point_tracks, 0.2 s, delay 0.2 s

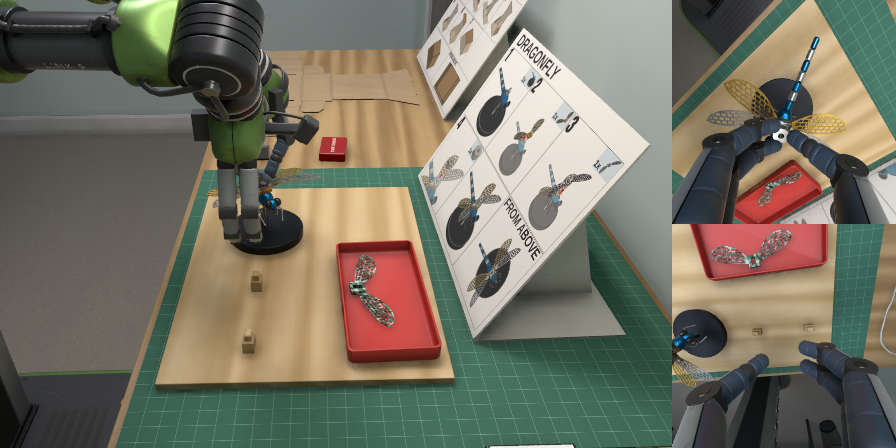R -103 -6 717, 0 84 54, 3 54 -84, 32, tips 0 -25 145, 12 24 147, -12 24 147. L -103 -75 898, 0 84 55, 68 -40 61, 5, tips 0 11 143, 12 -12 145, -12 -9 144. Base. Camera 544, 0 -84 -54
0: (236.3, 120.8, 0.652)
1: (247.3, 206.0, 0.739)
2: (243.3, 230.5, 0.695)
3: (0.000, -0.025, 0.145)
4: (0.012, 0.024, 0.147)
5: (-0.012, 0.024, 0.147)
10: (257.6, 91.6, 0.832)
11: (269.6, 168.2, 0.906)
12: (256.7, 174.1, 0.891)
13: (0.000, 0.011, 0.143)
14: (0.012, -0.012, 0.145)
15: (-0.012, -0.009, 0.144)
base: (0.000, 0.000, 0.000)

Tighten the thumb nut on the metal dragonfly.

0: (236.1, 120.4, 0.652)
1: (247.2, 205.7, 0.739)
2: (243.2, 230.3, 0.695)
3: (0.000, -0.026, 0.145)
5: (-0.012, 0.025, 0.147)
10: (258.0, 90.9, 0.832)
11: (270.1, 169.2, 0.901)
12: (257.1, 172.2, 0.893)
13: (0.000, -0.009, 0.133)
14: (0.012, 0.010, 0.133)
15: (-0.012, 0.005, 0.137)
